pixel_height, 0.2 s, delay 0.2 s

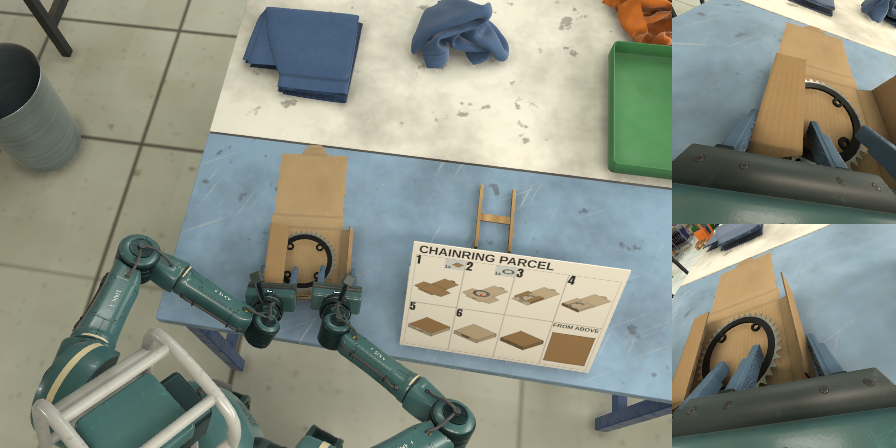R -71 1429 496, 1 56 83, 99 12 -9, 61. L -212 1439 505, 7 56 83, 100 -2 -8, 67. Base. Camera 1455, -5 92 40, 100 5 0

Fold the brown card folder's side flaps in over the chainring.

R332271032499498493498 L281272010498503499497 B500500500
